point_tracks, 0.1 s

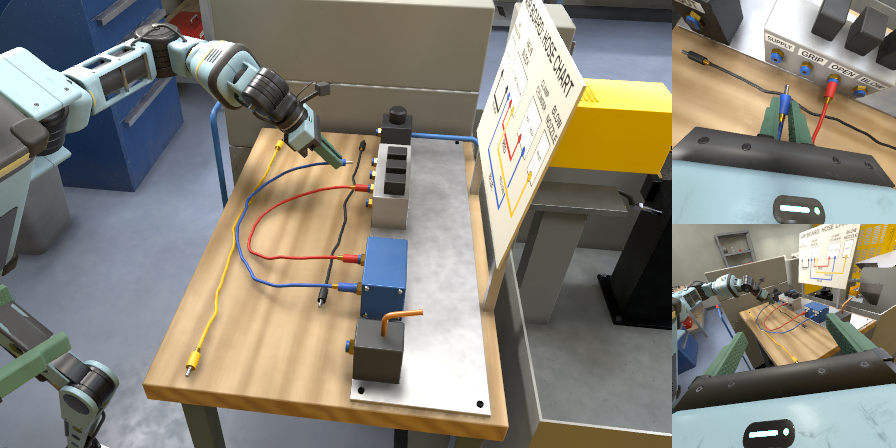R -324 101 572, 60 -44 66, 80 33 -50, 110. L -1 -136 1160, 65 56 51, 5 64 -77, 13. Base. Camera 700, 1 -78 -63
0: (-107.1, 394.4, 0.492)
1: (-6.2, 294.7, 0.604)
2: (57.7, 347.6, 0.539)
10: (295.7, 121.2, 1.099)
11: (335.0, 162.9, 1.148)
12: (334.2, 154.3, 1.173)
base: (0.000, 0.000, 0.000)

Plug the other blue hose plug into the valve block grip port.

0: (-106.9, 394.5, 0.492)
1: (-6.0, 294.8, 0.604)
2: (58.0, 347.7, 0.539)
10: (303.3, 126.3, 1.106)
11: (341.2, 168.7, 1.150)
12: (341.9, 163.5, 1.166)
